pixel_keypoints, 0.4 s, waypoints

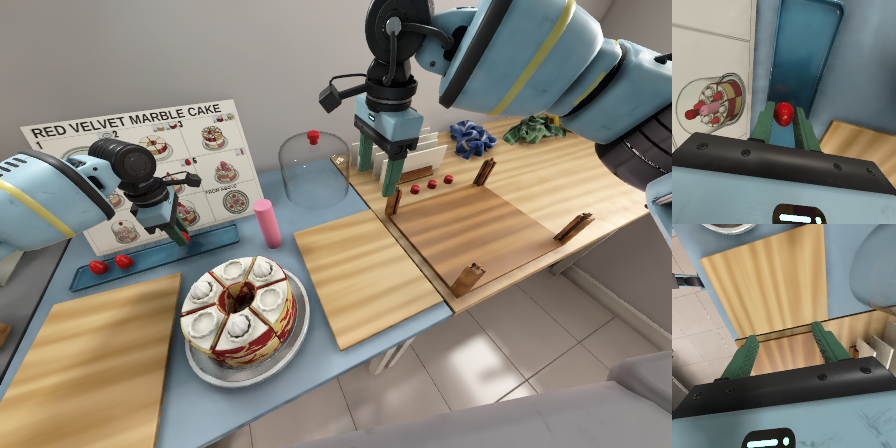R 73 -87 407, -1 70 72, -39 -66 64, 75. L -381 30 555, 1 69 72, 37 67 -64, 27. Base. Camera 460, 0 -69 -72

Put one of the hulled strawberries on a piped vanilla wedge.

R550322500 L323435219357521267358501270 B500500500
